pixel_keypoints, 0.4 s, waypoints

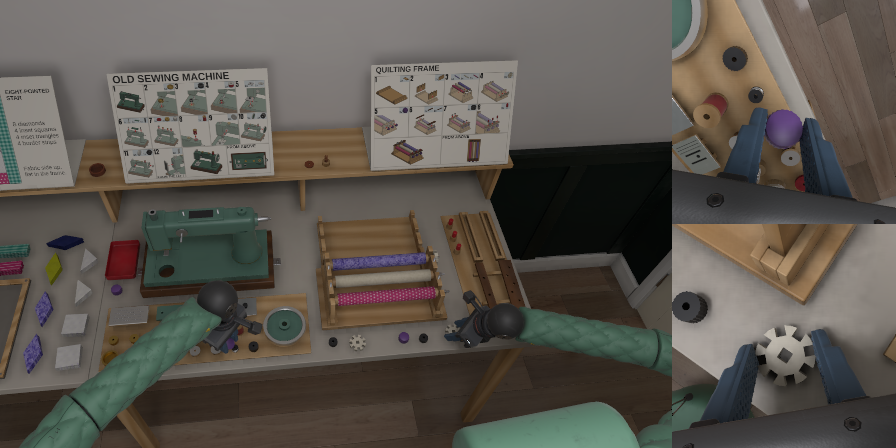R 332 299 1532, -42 28 86, 63 -59 50, 44. L -268 297 1367, -4 62 78, -53 65 -54, 28. Base. Camera 1391, 4 -62 -78

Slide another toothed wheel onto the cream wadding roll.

R645647495612665497622645494 L391641502394679507400670496 B500500500
